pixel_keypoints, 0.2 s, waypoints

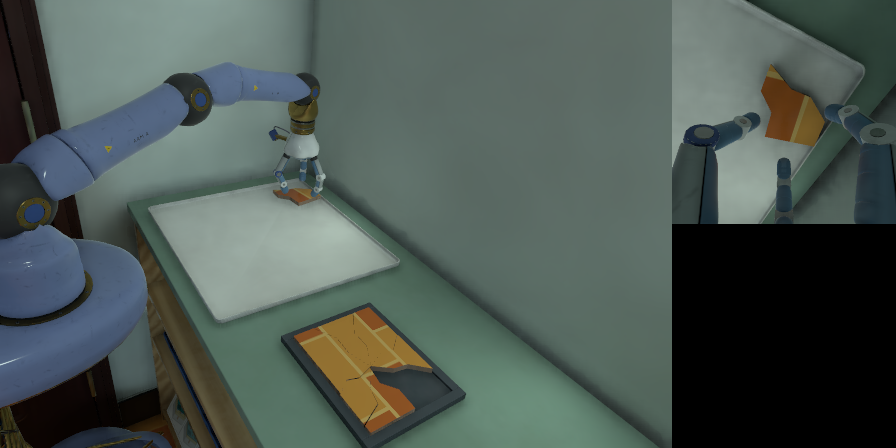R -93 -98 1294, -8 86 50, 89 -16 42, 79, tips 0 -39 147, 51 29 147, -39 22 147. Base. Camera 616, 8 -86 -50

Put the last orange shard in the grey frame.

R465377500446446501479438499t500504500i500499500m504498500 B500500500
